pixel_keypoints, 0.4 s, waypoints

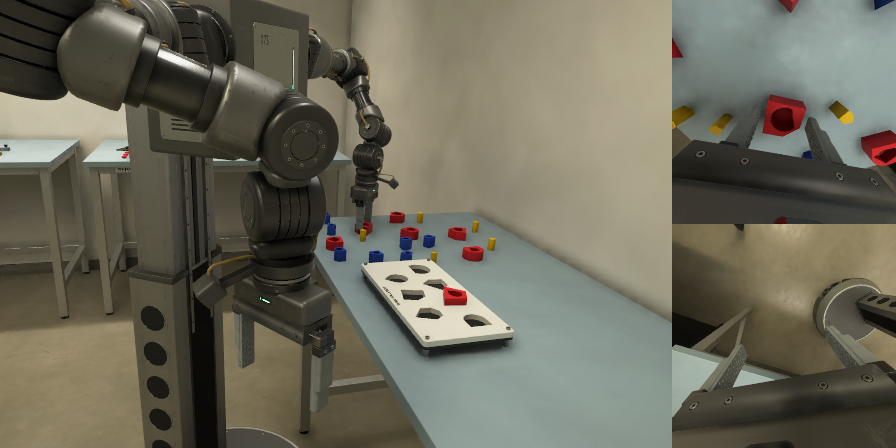R -65 177 577, -5 95 31, -77 -23 59, 110. L 87 -5 1556, -5 95 30, -39 26 -88, 63. Base. Camera 1357, 4 -95 -31

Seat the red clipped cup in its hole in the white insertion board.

R444586499485762499406694499 L529444501522505501531494501 B500500500
